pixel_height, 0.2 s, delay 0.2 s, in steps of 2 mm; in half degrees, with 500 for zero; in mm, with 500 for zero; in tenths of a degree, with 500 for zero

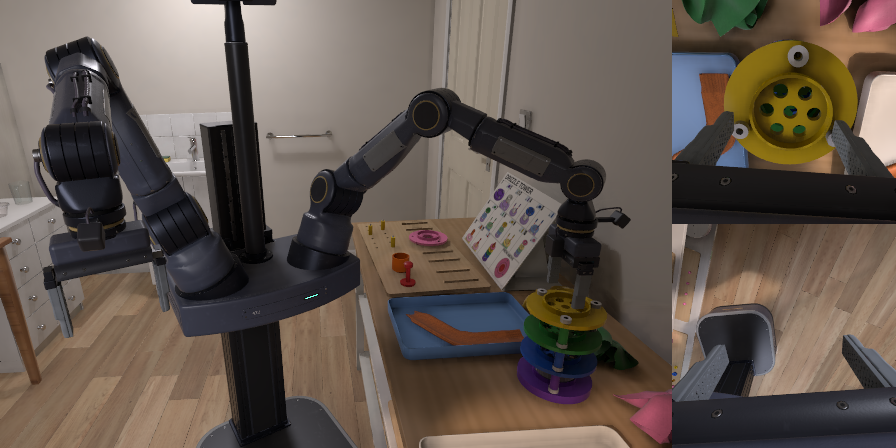R -308 311 524, 0 100 0, -87 0 -50, 110. L 446 431 779, 0 100 0, -1 0 -100, 94. Base. Camera 1410, -1 34 94, 100 3 0

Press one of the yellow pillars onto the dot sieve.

R117312549500500500500 L531261499500498500492 B500500500
